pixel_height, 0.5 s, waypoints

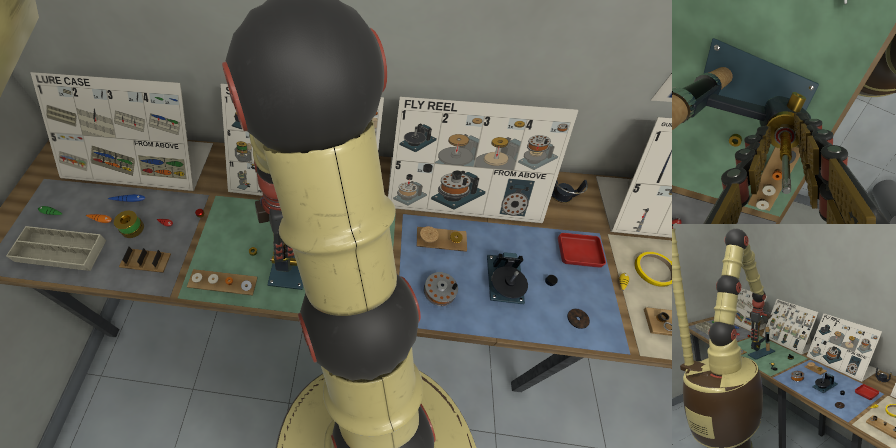R -142 796 460, -11 99 -3, 31 0 -95, 30. Base. Camera 932, -2 84 55, 100 2 0

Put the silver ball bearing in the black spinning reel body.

R279238168499500501499 B500500500
